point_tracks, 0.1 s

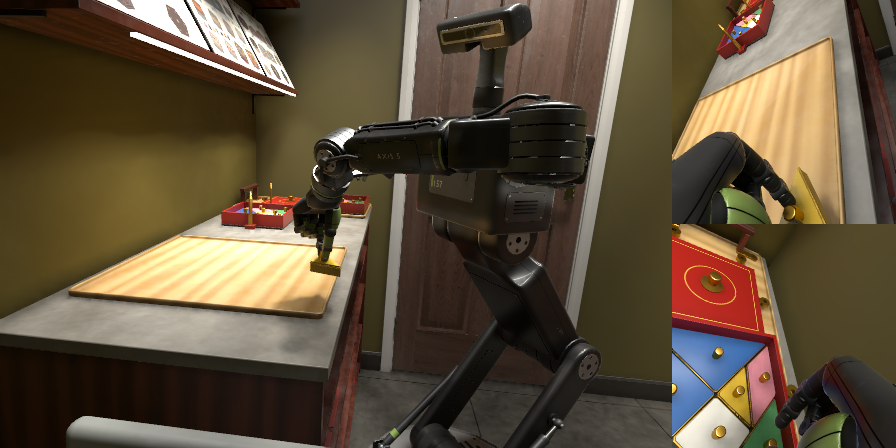R 106 -196 1805, -4 98 22, -73 -18 66, 7, tips 15 31 124, 15 63 126, 6 43 74, -10 41 66, -21 39 60. L -26 53 818, -4 98 22, 36 22 -91, 3, tips 15 -33 124, 16 -58 126, 7 -44 66, -10 -42 58, -22 -41 53. Base. Camera 1196, 4 -98 -22
0: (361.7, 148.2, 1.780)
1: (362.6, 177.2, 1.797)
2: (357.7, 176.5, 1.814)
3: (0.015, 0.031, 0.124)
4: (0.015, 0.063, 0.126)
5: (0.006, 0.043, 0.074)
6: (-0.010, 0.041, 0.066)
7: (-0.021, 0.039, 0.060)
10: (323.8, 188.6, 0.792)
11: (323.4, 252.3, 0.808)
12: (319.5, 249.0, 0.829)
13: (0.015, -0.033, 0.124)
14: (0.016, -0.058, 0.126)
15: (0.007, -0.044, 0.066)
16: (-0.010, -0.042, 0.058)
17: (-0.022, -0.041, 0.053)
base: (0.000, 0.000, 0.000)

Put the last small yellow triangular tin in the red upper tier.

0: (361.6, 148.1, 1.779)
1: (362.5, 177.2, 1.797)
2: (357.7, 176.5, 1.814)
3: (0.016, 0.032, 0.124)
4: (0.015, 0.062, 0.126)
7: (-0.022, 0.039, 0.059)
10: (328.6, 185.1, 0.794)
11: (328.4, 248.5, 0.811)
12: (323.6, 245.8, 0.828)
13: (0.016, -0.038, 0.123)
14: (0.017, -0.053, 0.124)
16: (-0.011, -0.042, 0.058)
17: (-0.021, -0.041, 0.053)
